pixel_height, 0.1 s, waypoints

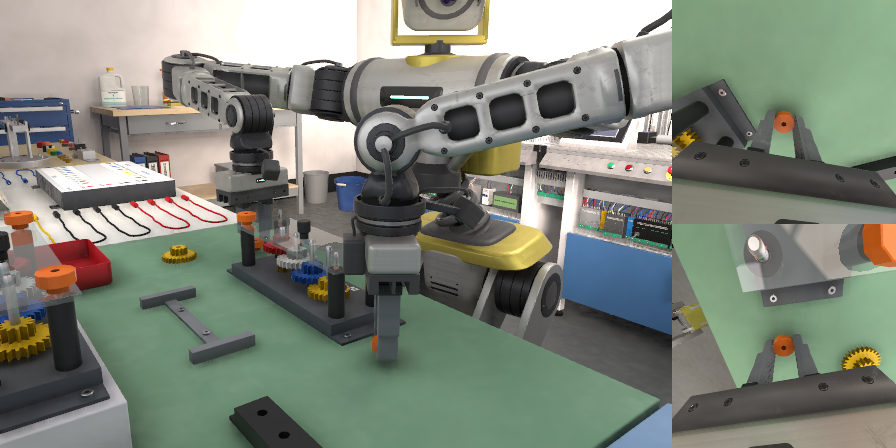R -136 262 871, 0 100 0, -75 0 -66, 26. L 51 263 513, -1 100 0, 1 0 -100, 26. Base. Camera 285, 0 26 97, 100 0 0

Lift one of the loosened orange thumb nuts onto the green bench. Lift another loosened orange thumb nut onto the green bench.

R255244016500526500474 L384345016500512500474 B500500500
